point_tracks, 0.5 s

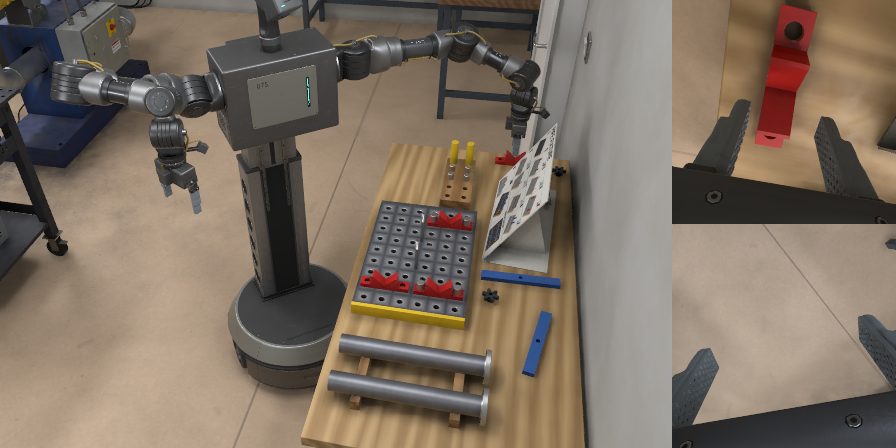R -409 -64 1768, 3 77 64, 76 40 -51, 110. L 636 -272 2356, 3 77 63, -22 62 -75, 51. Base. Camera 2238, -3 -77 -64
0: (172.9, 161.8, 1.691)
1: (165.9, 190.1, 1.801)
2: (197.4, 208.5, 1.734)
10: (519.1, 116.7, 2.280)
11: (514.0, 151.8, 2.329)
12: (514.3, 141.0, 2.383)
base: (0.000, 0.000, 0.000)

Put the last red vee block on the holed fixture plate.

0: (172.7, 161.9, 1.691)
1: (165.7, 190.1, 1.801)
2: (197.2, 208.6, 1.734)
10: (520.4, 116.9, 2.283)
11: (515.5, 151.9, 2.333)
12: (515.6, 140.9, 2.386)
